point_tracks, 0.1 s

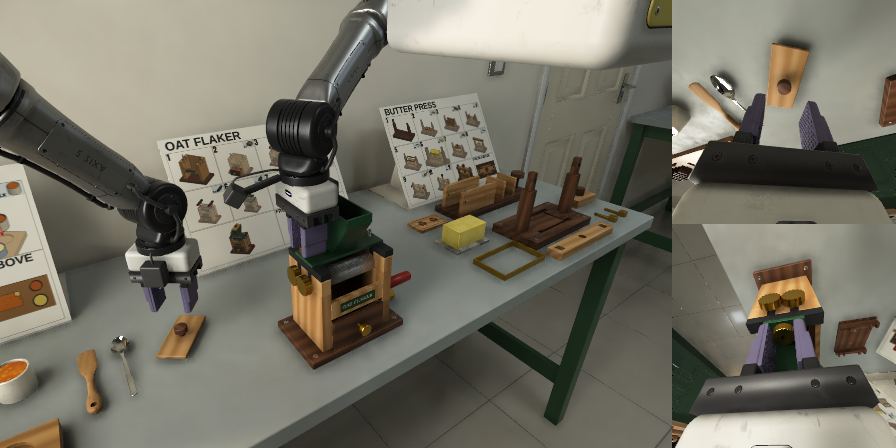R -43 27 622, 1 89 45, -55 -37 75, 25. L -266 124 673, 0 89 45, 100 1 -3, 44. Base. Camera 1349, -1 -89 -45
0: (303.3, 165.5, 0.568)
1: (314.7, 247.2, 0.606)
2: (299.7, 235.1, 0.639)
10: (158.6, 234.3, 0.618)
11: (192.4, 298.9, 0.672)
12: (153.9, 298.3, 0.674)
base: (0.000, 0.000, 0.000)

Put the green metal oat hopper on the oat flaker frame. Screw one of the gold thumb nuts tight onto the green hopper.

0: (303.3, 166.2, 0.569)
1: (312.1, 247.9, 0.606)
2: (302.2, 235.5, 0.640)
10: (158.5, 234.5, 0.618)
11: (192.3, 299.2, 0.671)
12: (153.7, 298.5, 0.673)
